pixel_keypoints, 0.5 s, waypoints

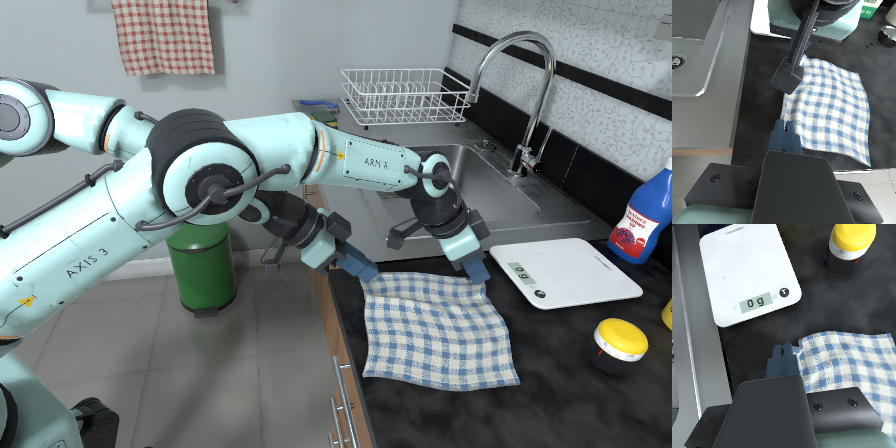R 239 82 667, 54 67 51, 5 57 -82, 2. L 52 77 660, 74 53 41, 4 57 -82, 2. Camera 1312, 4 -82 -57

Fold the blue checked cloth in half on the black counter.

R634516355659582381662595387 L476531352539597372536576379
